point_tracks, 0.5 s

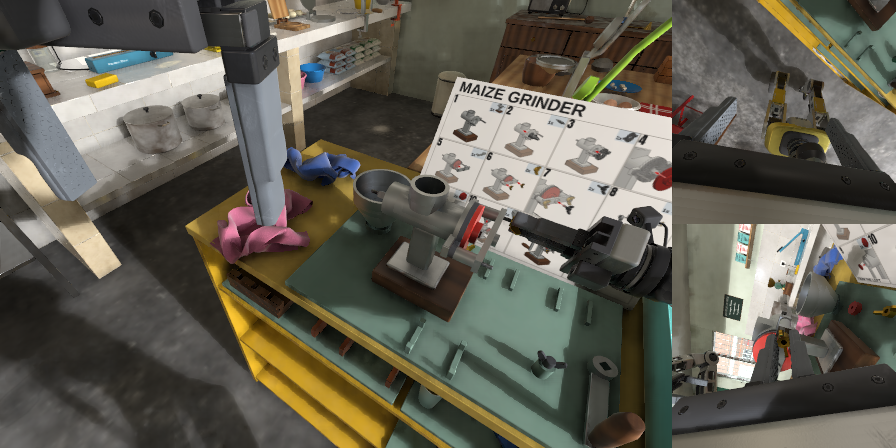R 268 1 456, -81 -40 43, 29 37 88, 15. L -95 -21 173, 0 74 67, 98 12 -13, 110. Base. Camera 469, 0 -74 -67
0: (619.8, 260.6, 0.404)
1: (522.9, 218.9, 0.441)
2: (517.4, 227.8, 0.471)
10: (12.1, -152.1, 0.093)
11: (275.7, 197.1, 0.165)
12: (59.8, 172.4, 0.182)
base: (0.000, 0.000, 0.000)

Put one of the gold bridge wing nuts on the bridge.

0: (629.6, 264.7, 0.399)
1: (529.5, 224.1, 0.442)
2: (525.9, 229.2, 0.460)
10: (10.8, -152.3, 0.093)
11: (275.3, 197.3, 0.164)
12: (59.3, 172.5, 0.182)
